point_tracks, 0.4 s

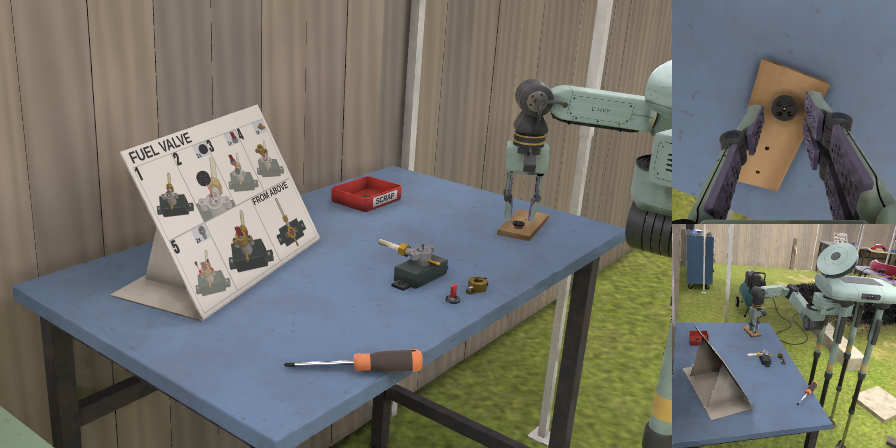R 395 -27 1764, -3 93 35, -99 -9 13, 37. Base. Camera 631, 3 -94 -35
0: (526.0, 156.3, 1.721)
1: (532.9, 211.4, 1.760)
2: (505.9, 209.1, 1.768)
base: (0.000, 0.000, 0.000)

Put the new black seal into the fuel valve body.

0: (525.2, 162.0, 1.725)
1: (531.7, 216.8, 1.764)
2: (505.7, 214.6, 1.771)
